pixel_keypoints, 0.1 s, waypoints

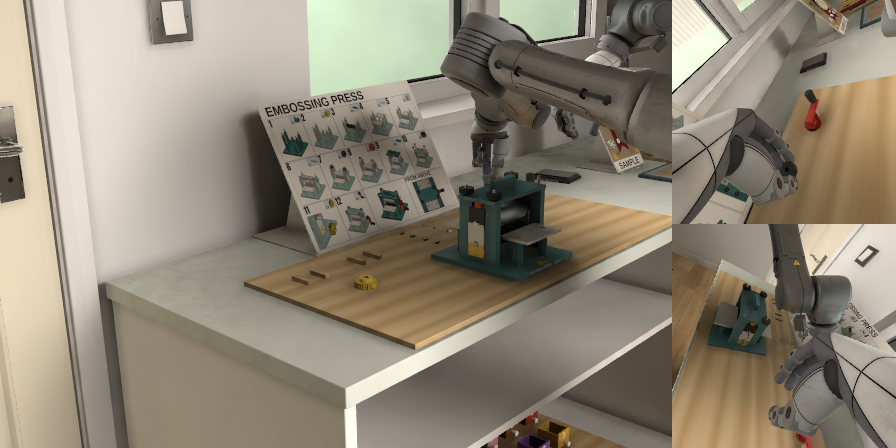R 470 -180 1664, 3 96 29, -97 9 -22, 29, tips 15 28 134, 25 73 135, 7 73 135, -11 43 71. L 315 -82 1748, 2 96 30, -2 30 -95, 16, tips 16 -35 134, 26 -68 135, 7 -68 135, -11 -46 61. Base. Camera 1281, -3 -96 -29

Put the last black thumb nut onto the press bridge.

R748263500755356500734359501t500500500i500500500m500500500r500500500 L666327470667420473663417466t501486496i499508498m500506498r500501501 B500500500
